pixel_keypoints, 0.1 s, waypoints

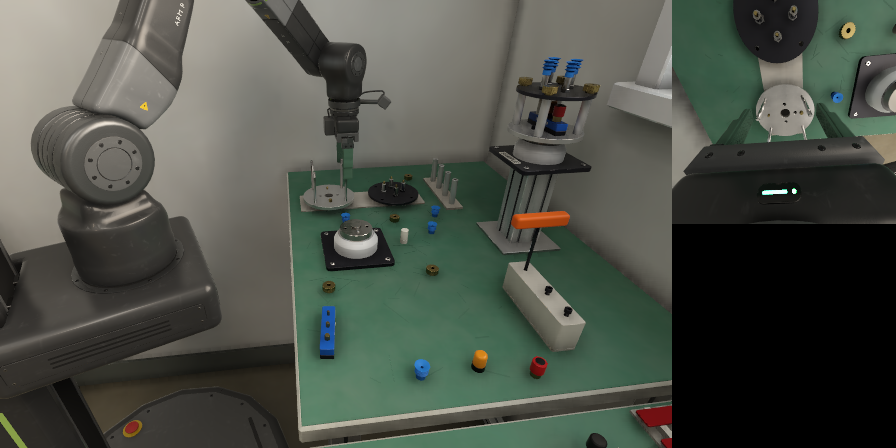R 19 -138 908, 1 86 51, 13 50 -86, 92. Base. Camera 1259, -1 -86 -51

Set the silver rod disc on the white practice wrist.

R506341507503404506510432507 B500500500
